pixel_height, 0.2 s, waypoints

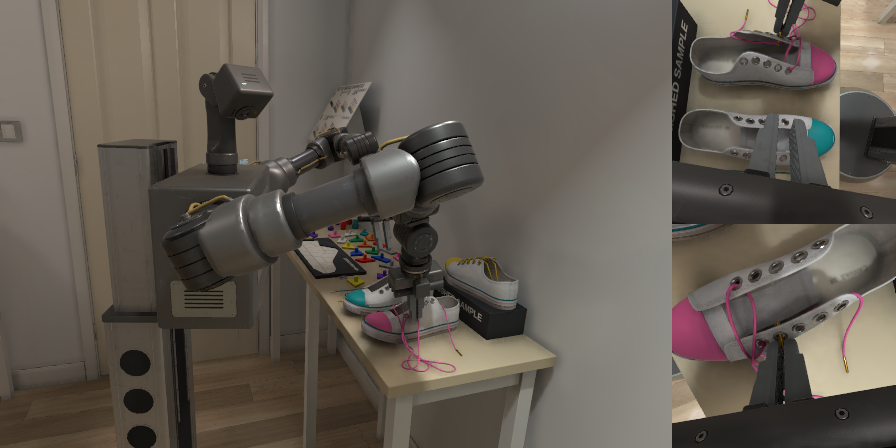R 199 430 894, 13 96 26, 97 -18 17, 4. L 137 323 1059, 15 85 -51, -98 6 -18, 12. Base. Camera 507, 1 25 97, 100 -4 0

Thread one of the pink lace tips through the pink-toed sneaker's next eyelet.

R415313074521495501502 L392261155509499494500 B500500500
